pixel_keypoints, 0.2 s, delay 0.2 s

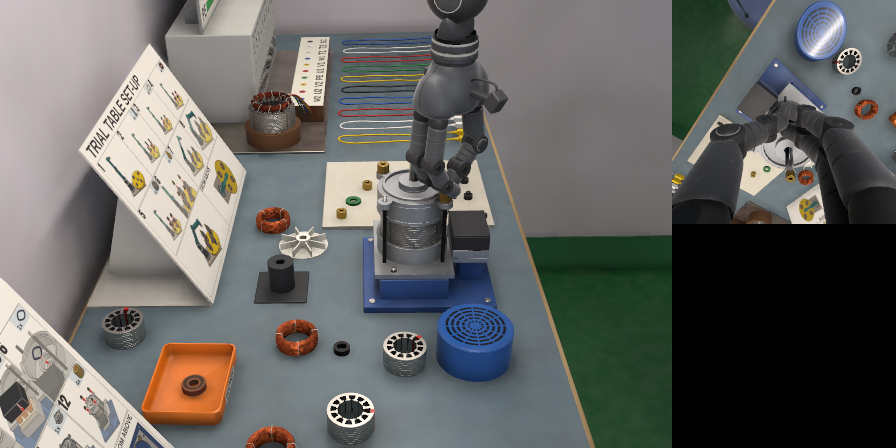R 156 -61 1100, 3 85 53, -81 33 -48, 0, tips 0 -5 174, 15 3 177, -15 5 177. Base. Camera 727, -3 -85 -53

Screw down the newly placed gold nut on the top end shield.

R614321501616440495603439506t500504499i500495499m500495498 B500500500
